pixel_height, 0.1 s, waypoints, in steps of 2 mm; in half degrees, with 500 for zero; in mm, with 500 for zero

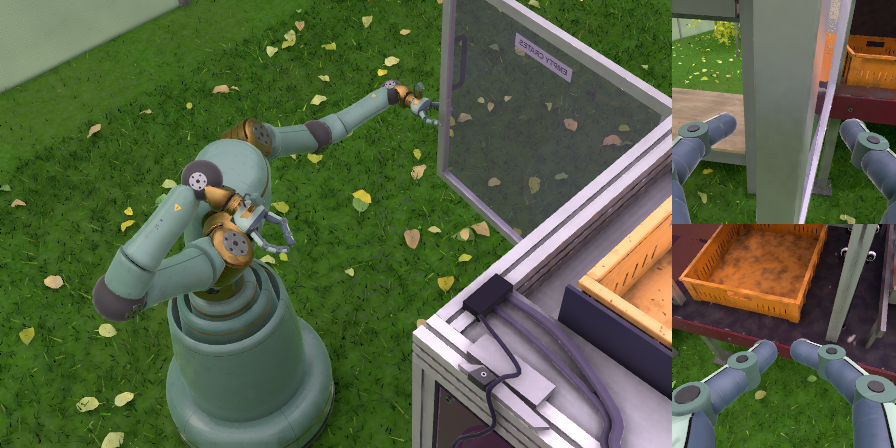R -146 909 797, 76 50 -42, -48 0 -88, 5, tips 0 -8 96, 0 8 96. L 189 1242 1500, 75 -1 -66, -66 1 -75, 46, tips 0 31 97, 0 -26 97. Camera 1980, -5 73 68, 100 7 0

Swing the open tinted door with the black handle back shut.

R285243536499499500501t500501499i500500500 L445117369500504500496t500497500i500498500
